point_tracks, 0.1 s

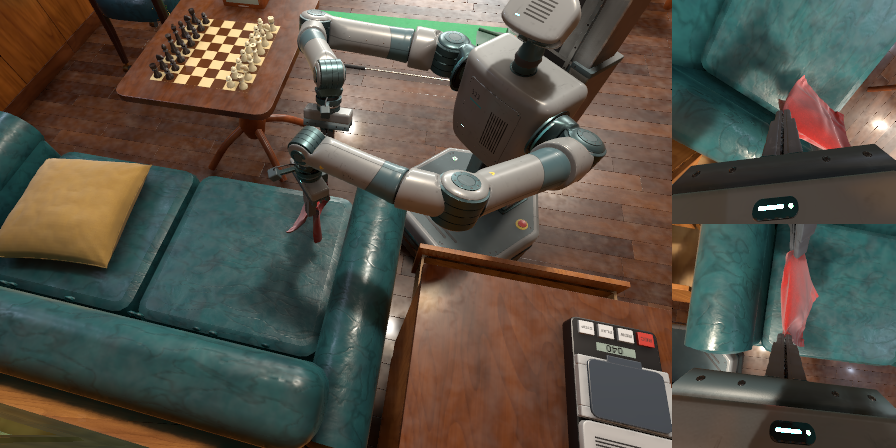R -28 -189 1132, -4 75 66, -97 -19 15, 2. L -71 -39 1052, -4 51 86, -48 -76 43, 2. Camera 1604, -5 -49 -87
0: (326.9, 123.4, 1.053)
1: (329.4, 160.9, 1.130)
2: (322.3, 159.7, 1.133)
10: (308.5, 183.4, 0.949)
11: (307.8, 206.3, 1.057)
12: (311.3, 212.1, 1.047)

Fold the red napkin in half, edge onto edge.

0: (327.9, 123.3, 1.051)
1: (330.2, 160.8, 1.129)
2: (323.7, 159.8, 1.132)
10: (309.8, 183.5, 0.947)
11: (309.4, 206.4, 1.055)
12: (312.9, 212.1, 1.046)
